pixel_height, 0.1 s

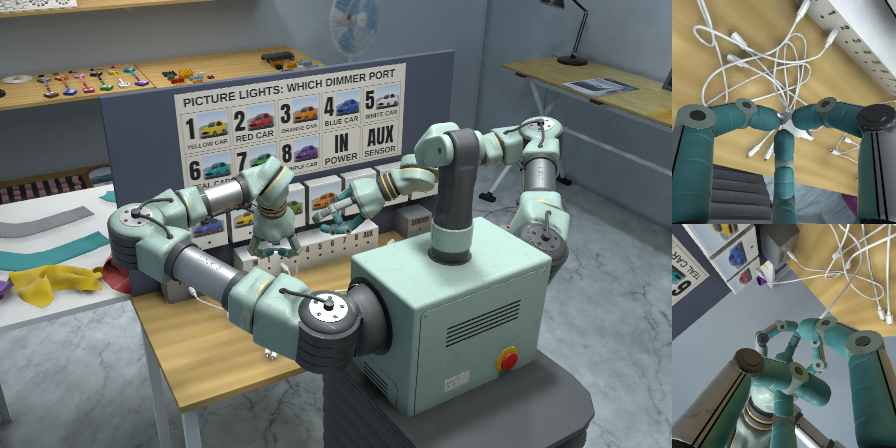R -31 694 1335, -89 45 -3, 23 38 -90, 33, tips 0 28 103, 20 11 147, -20 11 147. L -130 745 1276, -2 91 42, -4 -42 91, 13, tips 0 16 132, 12 -6 132, -12 -7 132. Base. Camera 924, 0 47 88, 100 0 0

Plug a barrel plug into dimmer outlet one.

R317219228500498500499t500500500i500500500m500500500 L275247180508519499487t500496498i499502499m502504498 B500500500
